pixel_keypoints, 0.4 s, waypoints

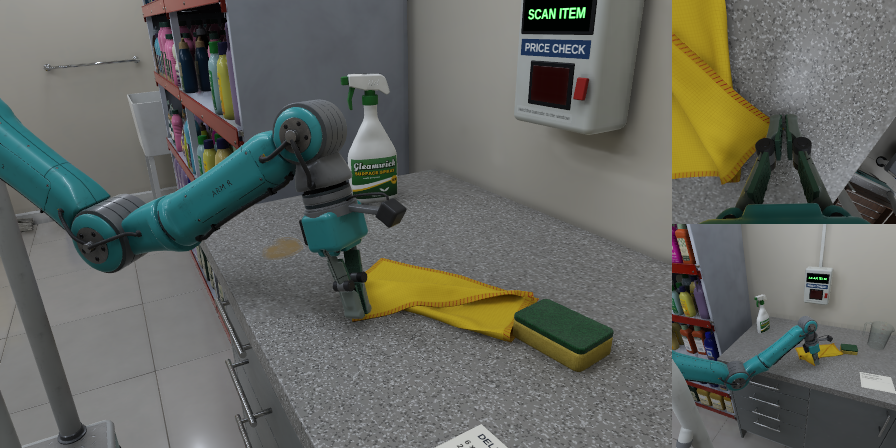R 27 107 687, 25 95 17, -59 29 -75, 4. Camera 1298, -6 -92 -38

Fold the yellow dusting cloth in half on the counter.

R503472481531586521517613484
